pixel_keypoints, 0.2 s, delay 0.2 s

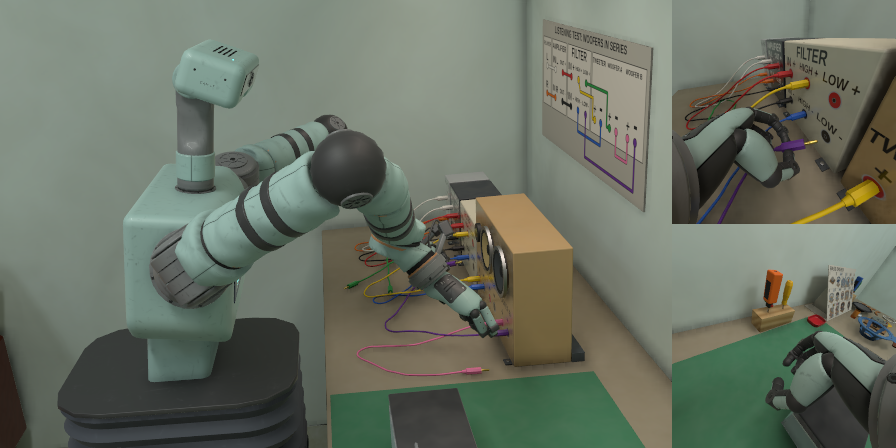R 229 166 1187, 45 72 53, 47 31 -83, 12, tips 14 23 90, 14 56 92, 5 37 62. L 264 105 1786, 73 64 23, 1 33 -94, 2, tips 15 -28 90, 20 -47 91, 5 -38 53. Base. Camera 1562, -9 -94 -33

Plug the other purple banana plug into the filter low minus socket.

R616579500637649502652664498t500500500i500500500m500500500 L581521503616570506616567502t502490495i498509494m500500500 B500500500
